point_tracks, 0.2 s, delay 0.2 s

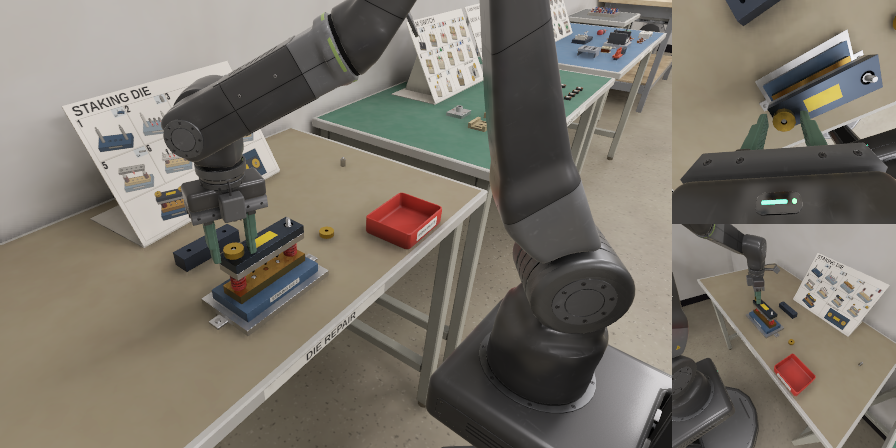R -160 39 714, 0 84 55, 88 -26 39, 46. Base. Camera 544, 0 -84 -54
0: (222.0, 179.9, 0.648)
1: (211.8, 254.2, 0.701)
2: (252.7, 242.5, 0.726)
base: (0.000, 0.000, 0.000)

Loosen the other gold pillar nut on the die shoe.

0: (222.1, 180.3, 0.648)
1: (224.7, 250.8, 0.709)
2: (240.7, 246.2, 0.719)
